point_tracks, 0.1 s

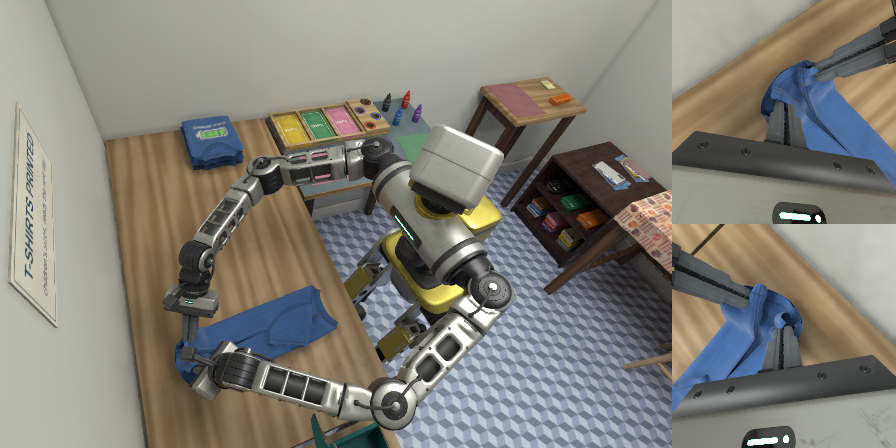R -351 269 936, -19 94 28, -98 -18 -4, 3. L -309 330 894, -62 25 74, 45 -67 60, 4. Base. Camera 1028, 15 -61 -78
0: (192.6, 290.8, 0.902)
1: (193.1, 336.3, 0.937)
2: (183.6, 334.7, 0.936)
10: (221.2, 369.0, 0.805)
11: (203.3, 362.8, 0.901)
12: (196.5, 372.0, 0.887)
base: (0.000, 0.000, 0.000)

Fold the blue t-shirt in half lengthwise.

0: (197.1, 285.2, 0.892)
1: (198.4, 331.4, 0.927)
2: (187.6, 329.6, 0.926)
10: (226.6, 362.9, 0.796)
11: (208.4, 356.8, 0.893)
12: (201.1, 366.7, 0.878)
